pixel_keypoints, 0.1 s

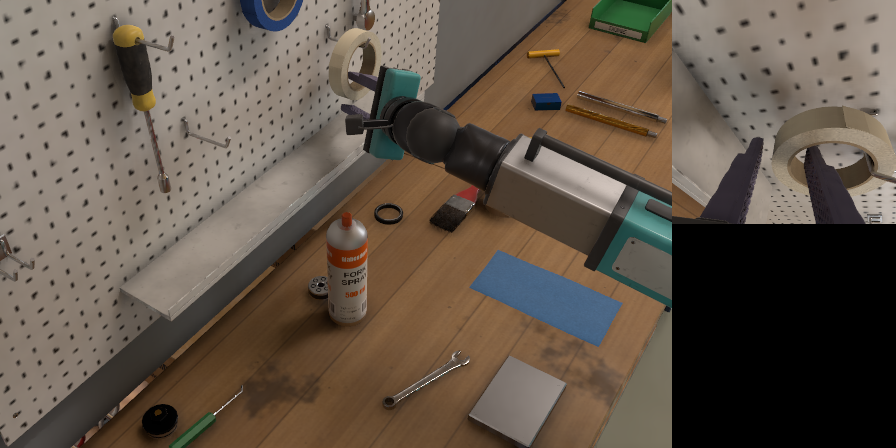R 28 -214 1257, -38 -36 85, 19 -93 -31, 42. Camera 1890, -2 -76 -65

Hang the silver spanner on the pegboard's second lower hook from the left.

R548329500512331500520276500
